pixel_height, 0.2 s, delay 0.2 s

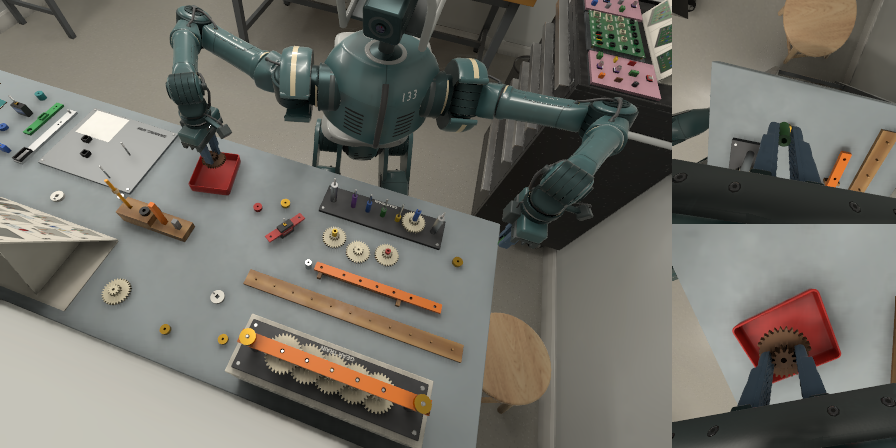R -294 698 608, 0 100 1, -33 1 -95, 26. L 415 646 347, 0 100 0, -33 0 -95, 13. Base. Camera 785, 5 86 50, 100 -5 0

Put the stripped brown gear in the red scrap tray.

R211156078500500500474 L505238139500500500488 B500500500
